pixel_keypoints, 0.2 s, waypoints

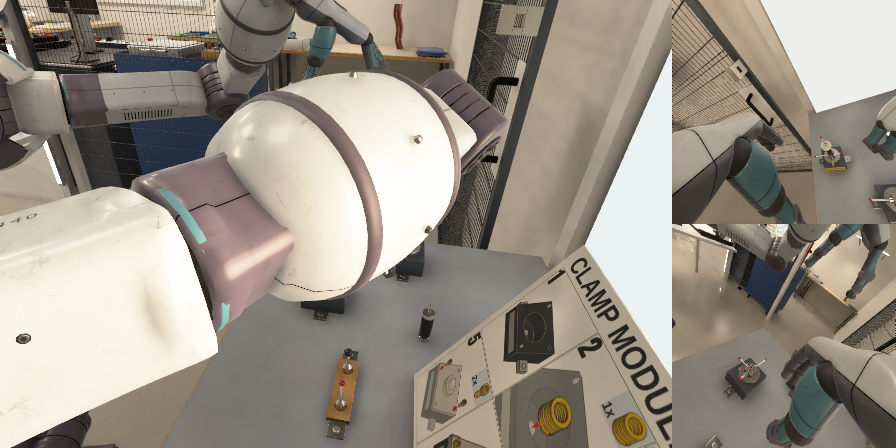R 69 34 593, -3 86 52, -14 -52 85, 72, tips 21 12 153, 30 104 155, 6 104 154. L 11 -240 711, -3 86 52, -97 10 -22, 119, tips 21 14 152, 30 -130 154, 6 -130 154. Base. Camera 496, 3 -86 -52

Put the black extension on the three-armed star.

R560429491555566487549512497t500498500i500502500m500501500 L508195501 B500500500
